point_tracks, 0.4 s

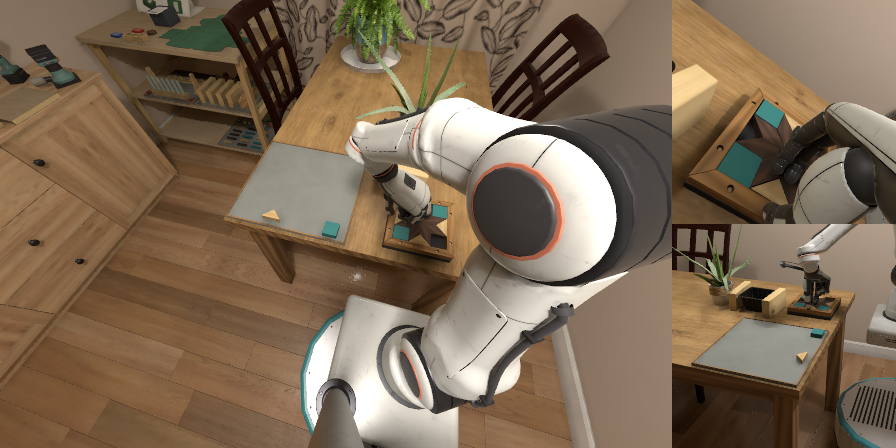R 207 -35 735, 1 51 86, 96 24 -15, 36, tips 21 38 177, 33 94 178, 9 95 178, -14 57 94, -30 56 84. Base. Camera 668, 0 -52 -85
0: (410.4, 187.8, 0.632)
1: (391.4, 210.1, 0.739)
2: (408.9, 214.1, 0.731)
3: (0.021, 0.038, 0.177)
4: (0.033, 0.094, 0.178)
5: (0.009, 0.095, 0.178)
6: (-0.014, 0.057, 0.094)
7: (-0.030, 0.056, 0.084)
base: (0.000, 0.000, 0.000)

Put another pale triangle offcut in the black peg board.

0: (409.2, 182.3, 0.614)
1: (390.3, 206.3, 0.721)
2: (407.3, 209.7, 0.714)
3: (0.021, 0.040, 0.176)
5: (0.008, 0.095, 0.178)
7: (-0.030, 0.055, 0.085)
